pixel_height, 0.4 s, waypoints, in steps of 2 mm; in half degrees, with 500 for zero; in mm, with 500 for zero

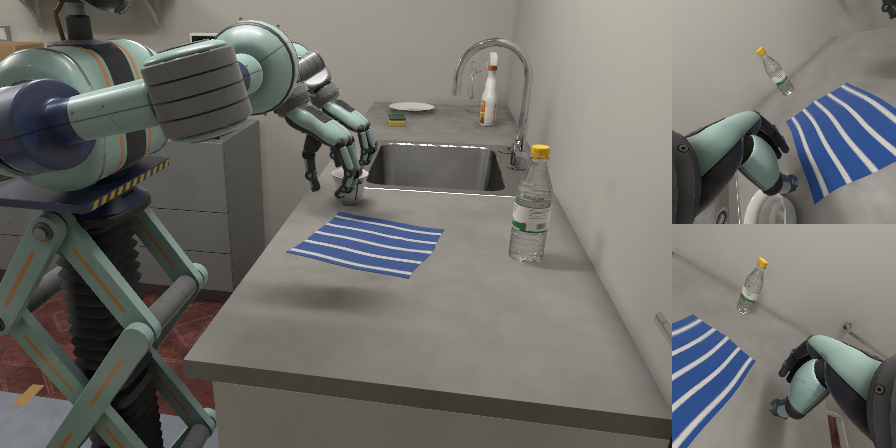R -9 285 876, -1 100 0, 93 1 -36, 35, tips 15 22 125, 21 72 125, 4 71 125, -12 73 122. L 30 329 1173, 0 100 1, -93 0 36, 34, tips 15 -22 124, 21 -72 125, 4 -71 125, -12 -73 122. Camera 1367, 0 37 93, 100 0 0

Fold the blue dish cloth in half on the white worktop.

R306193520500507501492t500502500i500497500m500498500r500497500 L344172507500508500492t500499500i500503500m500502500r500503500
